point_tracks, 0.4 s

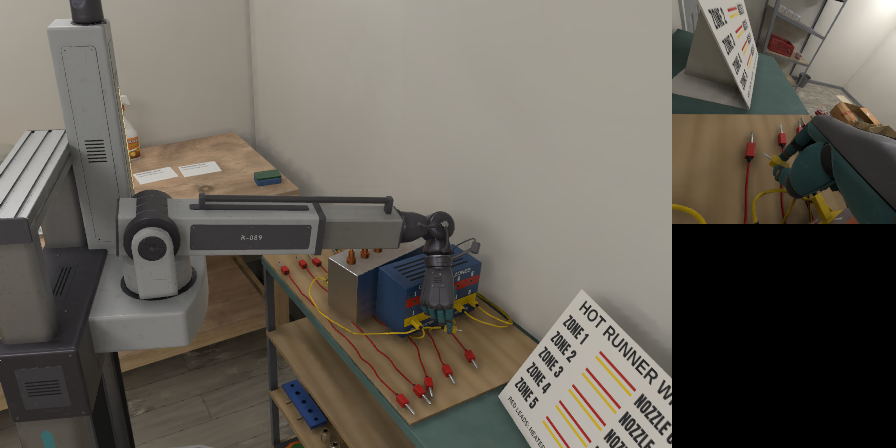R 266 235 1562, 20 87 46, -22 50 -84, 0, tips 15 43 121, 16 64 122, 7 34 72, -8 29 64, -17 31 56. Base. Camera 1884, 1 -88 -48
0: (442.2, 281.0, 1.507)
1: (449.0, 320.7, 1.571)
2: (448.3, 326.1, 1.554)
3: (0.015, 0.043, 0.121)
4: (0.016, 0.064, 0.122)
5: (0.007, 0.034, 0.072)
6: (-0.008, 0.029, 0.064)
7: (-0.017, 0.031, 0.056)
base: (0.000, 0.000, 0.000)

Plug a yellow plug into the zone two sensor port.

0: (440.9, 280.0, 1.506)
1: (445.9, 317.1, 1.578)
2: (447.8, 322.6, 1.561)
3: (0.022, 0.080, 0.095)
4: (0.024, 0.021, 0.100)
5: (0.007, 0.033, 0.070)
6: (-0.008, 0.029, 0.063)
7: (-0.016, 0.031, 0.057)
